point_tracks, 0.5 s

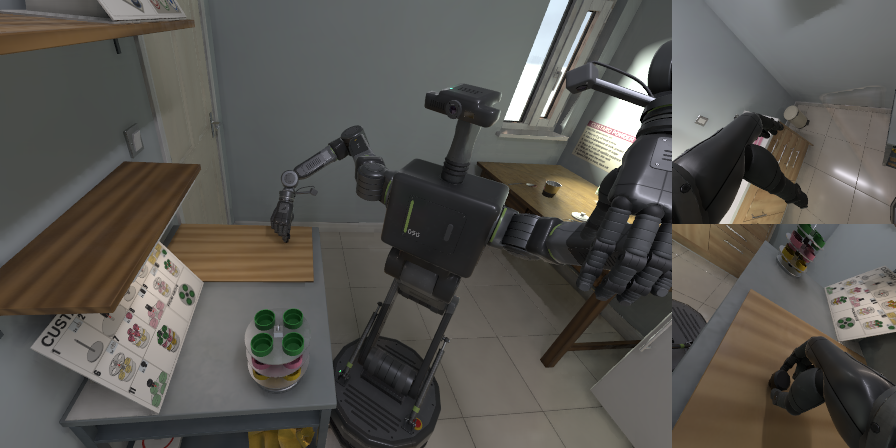R -199 47 1222, -9 82 56, -15 54 -82, 15, tips 15 25 124, 15 67 125, 6 44 73, -10 40 65, -21 39 59. L 298 36 357, -9 83 55, 55 -42 72, 96, tips 15 12 123, 21 -106 124, 4 -106 125, -13 -107 122, -28 -104 102. Base. Camera 783, 9 -82 -56
0: (285.0, 209.3, 1.155)
1: (286.5, 232.3, 1.237)
2: (283.9, 237.4, 1.208)
3: (0.015, 0.025, 0.124)
4: (0.015, 0.067, 0.125)
5: (0.006, 0.044, 0.073)
6: (-0.010, 0.040, 0.065)
7: (-0.021, 0.039, 0.059)
10: (660.0, 156.0, 0.290)
11: (588.5, 231.6, 0.399)
12: (593.0, 281.4, 0.315)
13: (0.015, 0.012, 0.123)
14: (0.021, -0.106, 0.124)
15: (0.004, -0.106, 0.125)
16: (-0.013, -0.107, 0.122)
17: (-0.028, -0.104, 0.102)
base: (0.000, 0.000, 0.000)

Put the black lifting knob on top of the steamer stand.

0: (284.3, 208.8, 1.065)
1: (285.2, 234.7, 1.141)
2: (283.5, 237.9, 1.124)
3: (0.016, 0.035, 0.122)
4: (0.016, 0.058, 0.123)
5: (0.007, 0.044, 0.067)
6: (-0.010, 0.040, 0.060)
7: (-0.020, 0.039, 0.055)
10: (660.4, 156.3, 0.290)
11: (588.7, 231.8, 0.398)
12: (593.3, 281.8, 0.315)
